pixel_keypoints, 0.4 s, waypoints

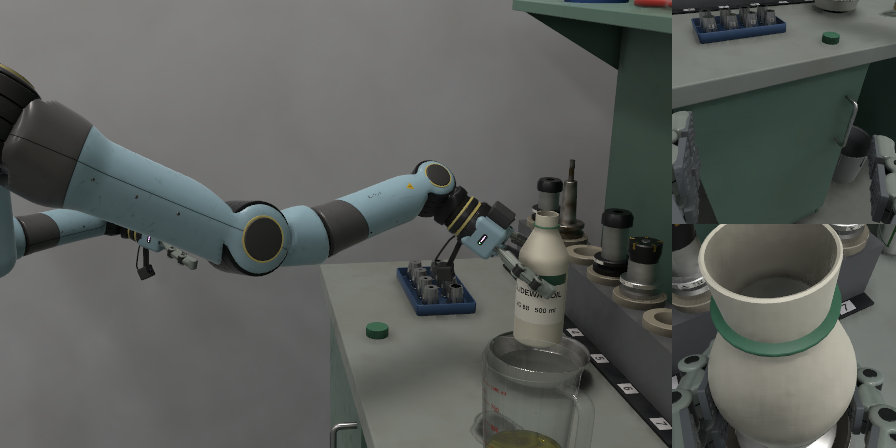R 319 87 1233, 79 61 -8, -31 28 -91, 69. L -239 59 1613, 91 34 -23, -34 28 -90, 104. Camera 599, 0 -96 -29

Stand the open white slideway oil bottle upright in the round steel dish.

R648547509714606505710636513 L323513500361559500391530500
